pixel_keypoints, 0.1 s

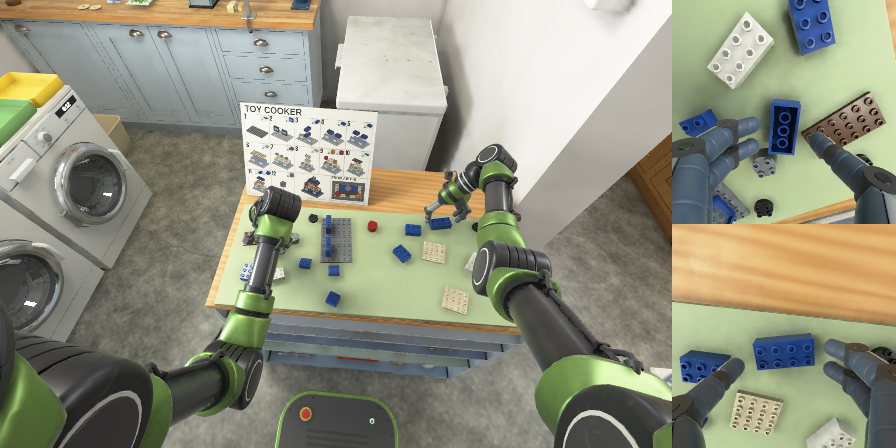R 333 -20 948, 0 56 83, 99 -10 7, 74, tips 0 -46 146, 12 45 147, -12 45 147. L -180 51 886, 1 56 83, -82 -47 33, 46, tips 0 32 146, 12 -31 146, -12 -31 147. Base. Camera 829, 0 -56 -83

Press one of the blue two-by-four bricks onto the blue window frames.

R618452500590491500621487501t500500500i500500500m500500500 L429489500t500500500i500500500m500500500 B500500500
